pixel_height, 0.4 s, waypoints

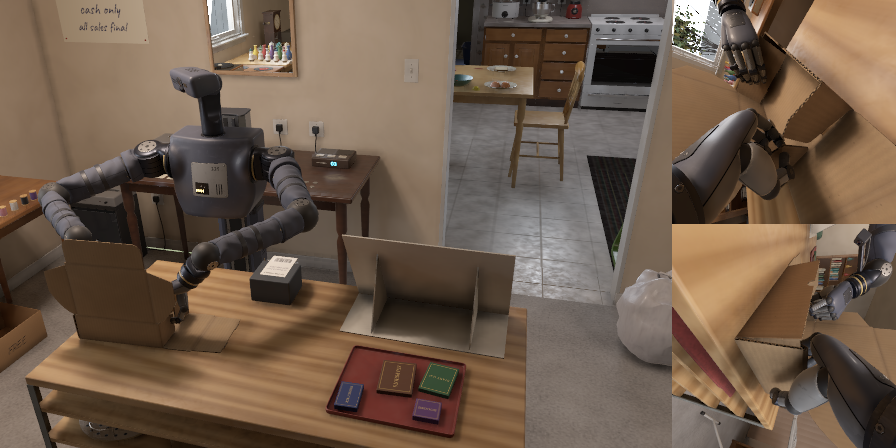R -681 901 1380, -16 67 -73, 97 -3 -24, 36, tips 15 25 124, 21 79 126, 4 74 126, -13 74 122, -28 75 109. L -460 910 1310, -9 94 -34, 97 0 -26, 0, tips 18 -38 105, 19 -51 108, 7 -46 62, -10 -43 56, -22 -42 51. Base. Camera 945, -1 43 90, 100 3 0

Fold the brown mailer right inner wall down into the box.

R092309042500500500495t500497500i500485499m500497499r500500500l500500500 L169328024501500499501t502482489i504518486m500501500r500500500l500500500 B500500500
